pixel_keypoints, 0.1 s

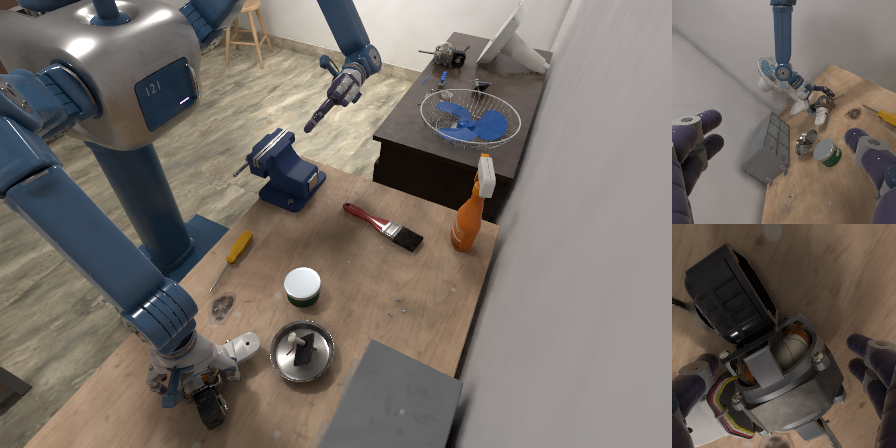R -243 274 680, -5 67 74, -99 4 -11, 109, tips 0 -64 144, 12 60 146, -12 64 147. L -23 -237 820, -39 70 -60, -59 31 74, 104, tips 0 61 146, 12 -60 146, -12 -60 147. Camera 726, 2 -67 -74

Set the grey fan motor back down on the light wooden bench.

R346686501401725501323734500t500500501i500502500m500499500 L509292500474353497505309503i500500500m500499500
